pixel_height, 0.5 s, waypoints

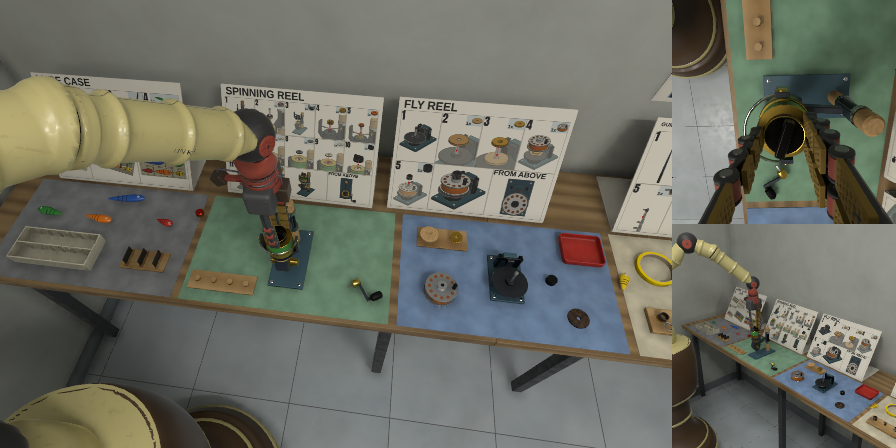R -144 725 457, 1 100 0, 12 0 99, 40. Base. Camera 932, -2 84 55, 100 2 0

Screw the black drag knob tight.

R275230207500501500510 B500500500
